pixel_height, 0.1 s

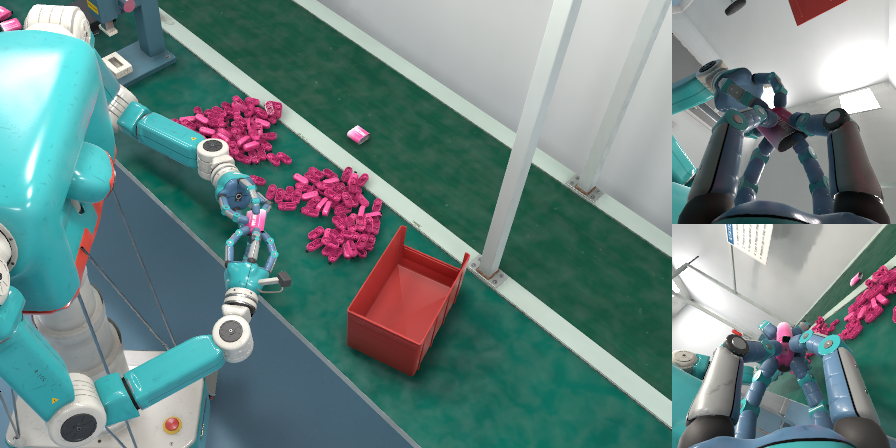R -114 1213 967, 12 -16 98, -26 95 19, 16, tips 0 -12 119, 16 0 121, 0 18 123, -16 0 122. L -118 1212 1008, 46 -16 -87, 87 29 40, 21, tips 0 16 120, 17 0 121, 0 -19 122, -18 0 122. Camera 1376, 3 77 63, 100 -3 0

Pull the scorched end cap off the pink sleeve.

R253236161492487499486t500520485i467500473m500464470r535500470 L255215165500499501485t500479487i467499474m500536469r535499471
